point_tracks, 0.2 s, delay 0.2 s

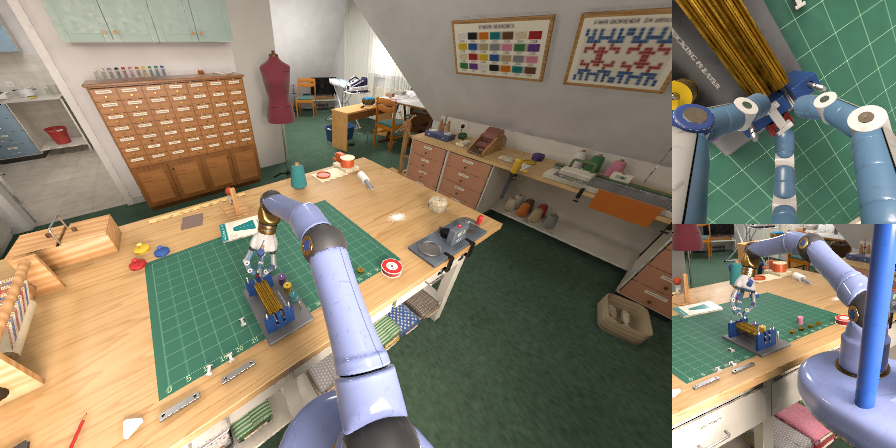R -265 161 849, -26 92 29, -89 -35 29, 25, tips 0 -21 146, 16 9 145, -19 12 147. Camera 750, 0 -80 -60
0: (264.1, 238.4, 0.814)
1: (263.2, 272.4, 0.842)
2: (252.7, 267.2, 0.856)
3: (0.000, -0.021, 0.146)
4: (0.016, 0.009, 0.145)
5: (-0.019, 0.012, 0.147)

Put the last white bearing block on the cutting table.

0: (255.8, 237.6, 0.772)
1: (253.5, 272.4, 0.804)
2: (246.1, 268.6, 0.813)
3: (0.000, -0.018, 0.145)
5: (-0.016, 0.008, 0.145)
